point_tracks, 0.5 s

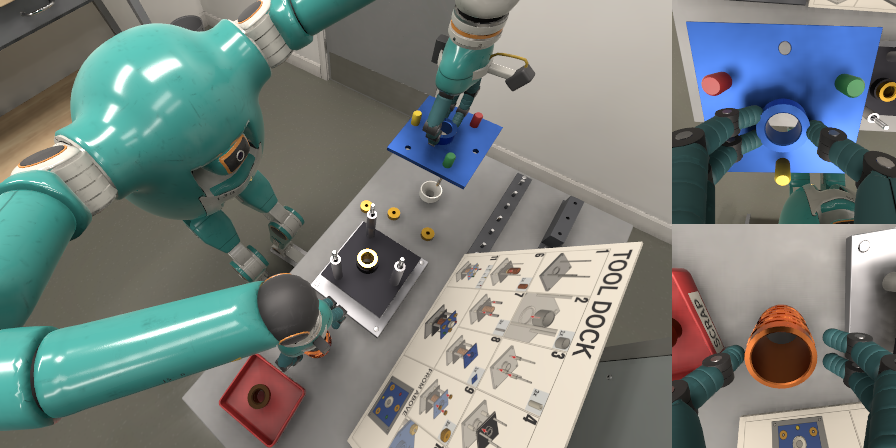R -38 199 539, 7 46 88, 69 -67 29, 66, tips 0 -42 145, 12 40 146, -12 41 146. L 172 -157 497, 6 47 88, -61 72 -34, 34, tips 0 26 145, 12 -25 146, -12 -24 146. Base. Camera 634, -6 -47 -88
0: (302.4, 324.9, 0.433)
1: (295.8, 355.9, 0.526)
2: (330.4, 317.9, 0.552)
3: (0.000, -0.042, 0.145)
4: (0.012, 0.040, 0.146)
5: (-0.012, 0.041, 0.146)
10: (465.0, 55.6, 0.391)
11: (433.4, 136.2, 0.488)
12: (449.8, 115.8, 0.506)
13: (0.000, 0.026, 0.145)
14: (0.012, -0.025, 0.146)
15: (-0.012, -0.024, 0.146)
base: (0.000, 0.000, 0.000)

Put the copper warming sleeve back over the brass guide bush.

0: (300.8, 326.3, 0.432)
1: (296.5, 354.9, 0.527)
2: (327.4, 321.0, 0.550)
3: (0.000, -0.037, 0.145)
4: (0.012, 0.035, 0.146)
5: (-0.012, 0.036, 0.146)
10: (464.6, 54.5, 0.390)
11: (435.5, 132.7, 0.489)
12: (447.4, 117.9, 0.502)
13: (0.000, -0.013, 0.124)
14: (0.012, 0.007, 0.132)
15: (-0.012, 0.005, 0.134)
